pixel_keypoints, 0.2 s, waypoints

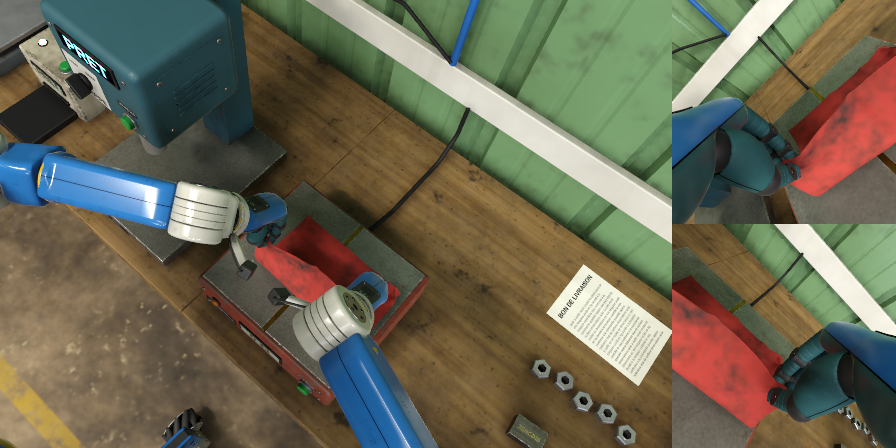R 31 142 876, -10 50 86, 64 -62 44, 0, tips 16 42 122, 21 53 125, 4 54 124. L -118 26 925, -11 50 86, -64 62 -44, 0, tips 15 -42 123, 21 -55 125, 4 -54 123. Base. Camera 937, 6 -46 -89

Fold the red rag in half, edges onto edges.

R540572512520630506528617507t501506498i499494498m500500500 L439453511432519506439508507t501492497i500507498m500500500
